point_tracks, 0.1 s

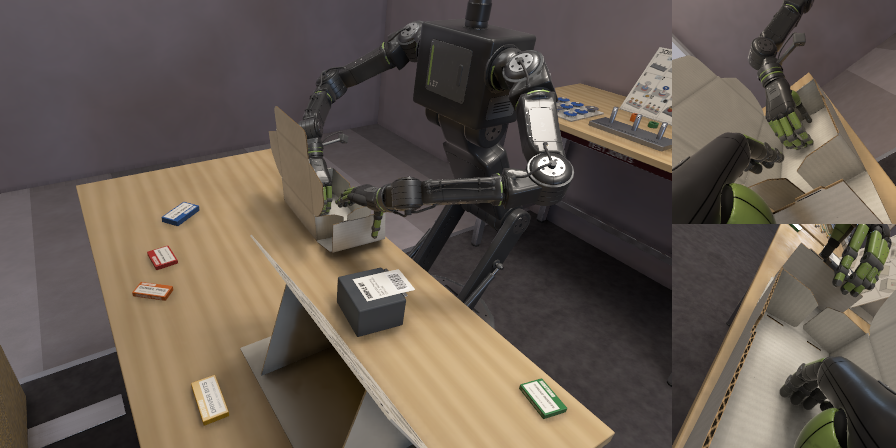R -43 -64 1433, -4 85 52, 28 51 -81, 71, tips 13 2 124, 21 88 125, 4 87 125, -13 90 122, -28 91 108. L 66 -16 1218, -23 65 73, 54 71 -46, 96, tips 15 12 123, 21 -104 125, 4 -106 126, -12 -107 121, -28 -105 102. Base. Camera 729, 3 -85 -53
0: (322.2, 165.9, 1.371)
1: (317.3, 195.1, 1.470)
2: (324.9, 209.2, 1.397)
3: (0.013, 0.002, 0.124)
4: (0.021, 0.088, 0.125)
5: (0.004, 0.087, 0.125)
6: (-0.013, 0.090, 0.122)
7: (-0.028, 0.091, 0.108)
10: (373.9, 183.9, 1.131)
11: (373.4, 232.7, 1.191)
12: (348.2, 201.3, 1.245)
13: (0.015, 0.012, 0.123)
14: (0.021, -0.104, 0.125)
15: (0.004, -0.106, 0.126)
16: (-0.012, -0.107, 0.121)
17: (-0.028, -0.105, 0.102)
base: (0.000, 0.000, 0.000)

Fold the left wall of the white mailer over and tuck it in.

0: (322.6, 170.6, 1.385)
1: (318.3, 199.5, 1.483)
2: (325.8, 213.1, 1.411)
3: (0.015, 0.006, 0.124)
5: (0.004, 0.089, 0.126)
6: (-0.012, 0.089, 0.121)
10: (380.9, 198.3, 1.123)
11: (373.5, 242.2, 1.200)
12: (349.9, 206.0, 1.235)
13: (0.015, 0.011, 0.123)
14: (0.021, -0.105, 0.124)
15: (0.004, -0.106, 0.125)
16: (-0.012, -0.106, 0.121)
